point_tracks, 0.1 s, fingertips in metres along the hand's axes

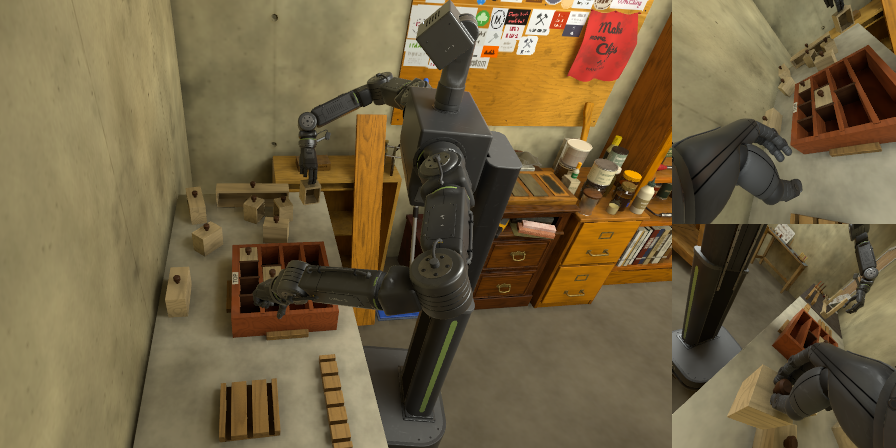R -90 -159 1655, -9 78 61, 16 62 -77, 9, tips 13 29 104, 20 51 105, 5 51 104, -8 35 47, -18 35 43. L -148 202 1093, -9 79 61, 66 51 -56, 30, tips 12 -18 104, 20 -60 105, 5 -61 105, -9 -34 56, -18 -33 50. Base. Camera 1068, 9 -79 -61
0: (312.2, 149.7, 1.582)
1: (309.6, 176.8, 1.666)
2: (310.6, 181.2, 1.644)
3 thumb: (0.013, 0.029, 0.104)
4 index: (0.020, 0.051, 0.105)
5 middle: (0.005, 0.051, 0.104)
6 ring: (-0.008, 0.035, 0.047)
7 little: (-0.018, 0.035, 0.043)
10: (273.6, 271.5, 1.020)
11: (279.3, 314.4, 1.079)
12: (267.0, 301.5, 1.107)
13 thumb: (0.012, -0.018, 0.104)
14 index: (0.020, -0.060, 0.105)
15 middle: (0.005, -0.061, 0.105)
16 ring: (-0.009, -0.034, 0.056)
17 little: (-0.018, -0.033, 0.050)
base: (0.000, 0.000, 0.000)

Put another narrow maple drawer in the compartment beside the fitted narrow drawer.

0: (312.5, 142.0, 1.564)
1: (310.3, 170.6, 1.646)
2: (311.0, 173.5, 1.630)
3 thumb: (0.014, 0.042, 0.100)
4 index: (0.019, 0.044, 0.103)
5 middle: (0.004, 0.045, 0.102)
6 ring: (-0.009, 0.036, 0.046)
7 little: (-0.018, 0.035, 0.042)
10: (273.6, 271.5, 1.020)
11: (279.3, 314.4, 1.079)
12: (267.0, 301.6, 1.107)
